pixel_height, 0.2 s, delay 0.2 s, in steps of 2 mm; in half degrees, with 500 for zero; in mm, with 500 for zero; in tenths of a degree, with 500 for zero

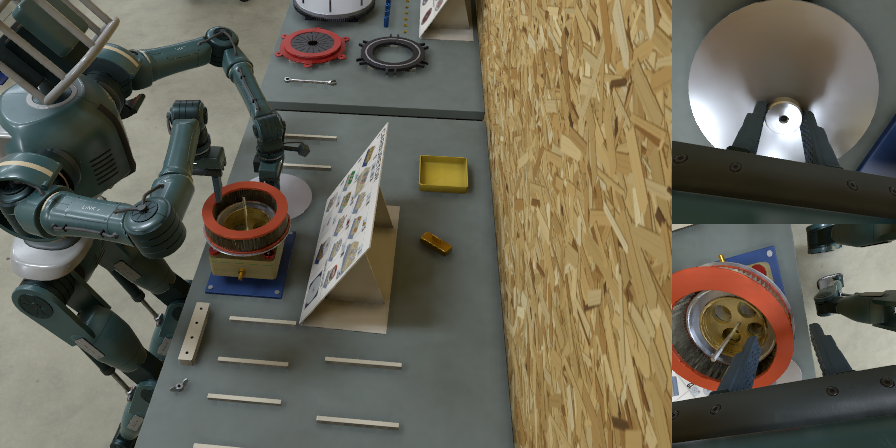R -304 984 1145, 0 100 0, -99 0 11, 55. L -177 1179 1377, 0 100 0, -10 0 -99, 38. Base. Camera 2019, -1 68 73, 100 1 0

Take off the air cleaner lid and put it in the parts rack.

R204193516500500500500 L273192421500500500463 B500500500
